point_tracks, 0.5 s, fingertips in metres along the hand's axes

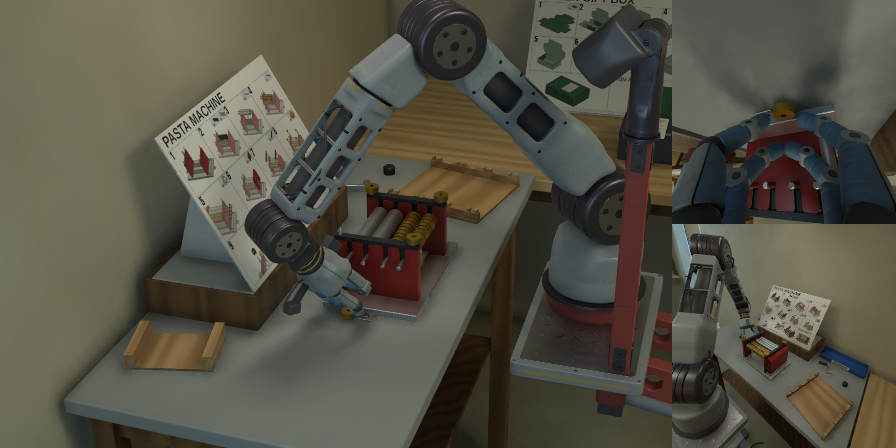R 27 123 1785, 47 45 76, -73 -29 62, 29, tips 18 -23 146, 18 23 146, -18 7 145, -18 -7 145. Base. Camera 976, -5 -89 -46
0: (317.0, 266.2, 1.694)
1: (361.8, 300.8, 1.770)
2: (340.2, 291.0, 1.801)
3 thumb: (0.018, -0.023, 0.146)
4 index: (0.018, 0.023, 0.146)
5 middle: (-0.018, 0.007, 0.145)
6 ring: (-0.018, -0.007, 0.145)
base: (0.000, 0.000, 0.000)

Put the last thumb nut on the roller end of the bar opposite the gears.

0: (317.7, 270.5, 1.697)
1: (362.4, 304.8, 1.773)
2: (340.9, 295.0, 1.804)
3 thumb: (0.018, -0.023, 0.147)
4 index: (0.018, 0.023, 0.147)
5 middle: (-0.018, 0.004, 0.144)
6 ring: (-0.018, -0.005, 0.144)
